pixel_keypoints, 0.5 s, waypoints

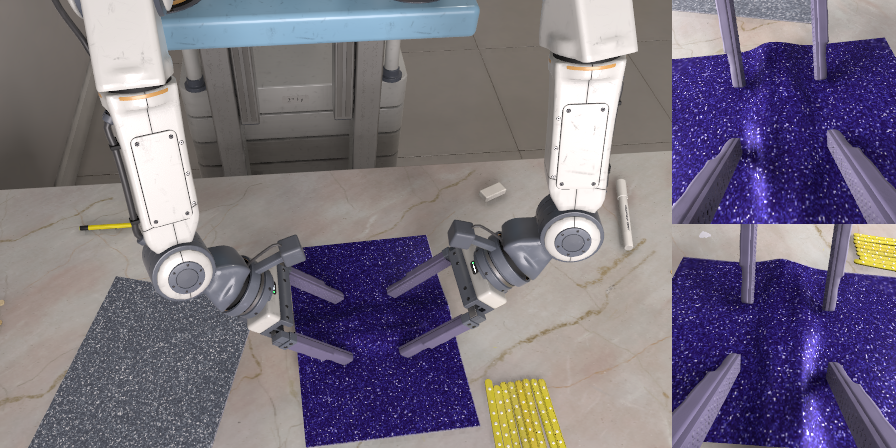R 2 133 792, 70 38 60, 12 77 -63, 80. L 89 125 800, -71 51 48, -12 -77 63, 80. Camera 1475, 0 -63 -78

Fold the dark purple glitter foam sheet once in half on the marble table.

R432612506497613498505695514 L638580506560605500571683514
